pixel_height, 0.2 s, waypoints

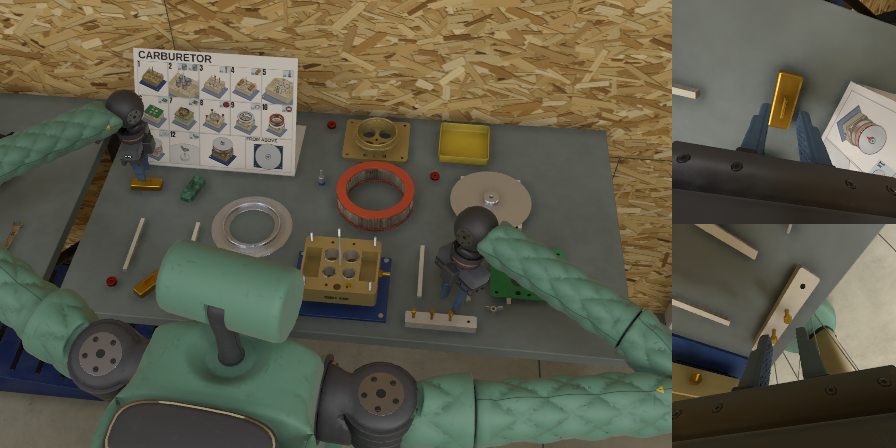R 211 1422 1003, -17 98 -12, 59 0 -81, 28. L -521 1454 1432, 0 100 0, 8 0 100, 30. Base. Camera 1512, -2 76 65, 100 2 0

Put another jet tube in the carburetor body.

R452304074500508500500 L142170058500500500500 B500500500
